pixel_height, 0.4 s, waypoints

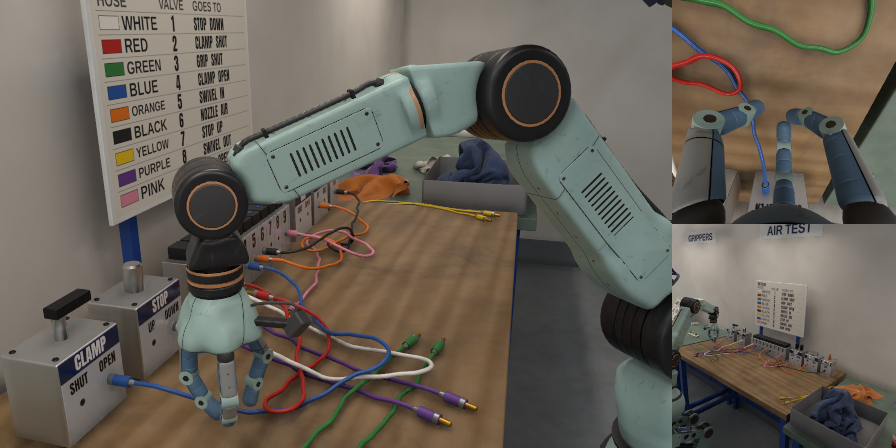R -131 412 601, 0 100 0, -67 0 -74, 21, tips 0 -34 147, 10 6 146, -9 5 147. Base. Camera 461, 0 30 95, 100 1 0

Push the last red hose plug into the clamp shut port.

R223373081500515501501t500500500i500500500m499500500 B500500500
